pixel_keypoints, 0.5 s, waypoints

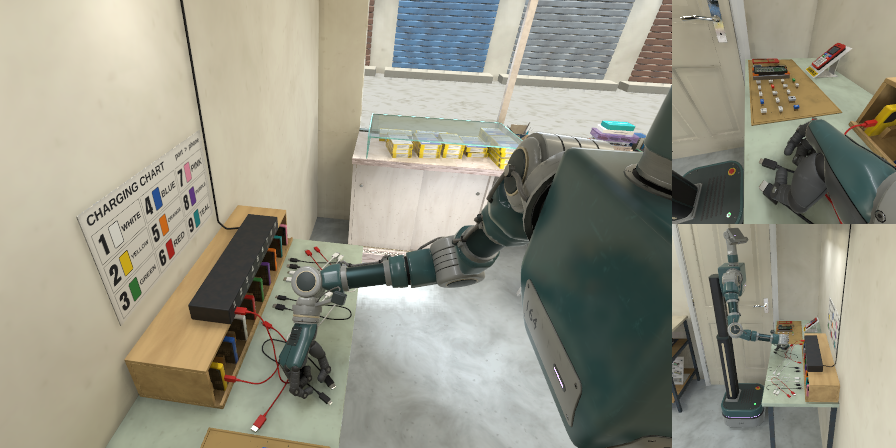R -41 348 779, 38 91 18, -63 40 -66, 11, tips 17 29 106, 18 65 107, 7 44 74, -10 40 66, -21 39 60. Base. Camera 731, 3 -84 -54

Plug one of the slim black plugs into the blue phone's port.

R462693493492753497482769498t499500500i500500501m500500500r500500500l500500500 B500500501
